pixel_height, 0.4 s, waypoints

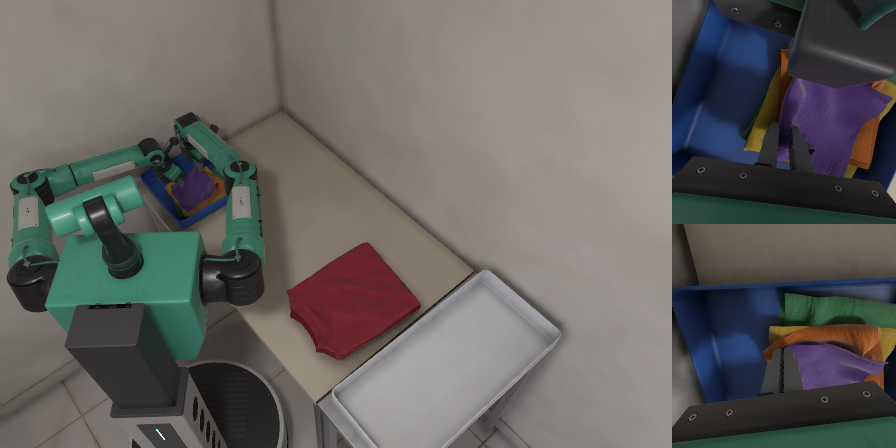R -508 1490 1425, 0 100 0, 74 0 -67, 2. L -570 1490 1351, 19 96 21, 79 -3 -61, 14. Base. Camera 1543, 0 79 61, 100 0 0

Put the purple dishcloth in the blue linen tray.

R198166054500500500514 L177181052500500500511 B500500501
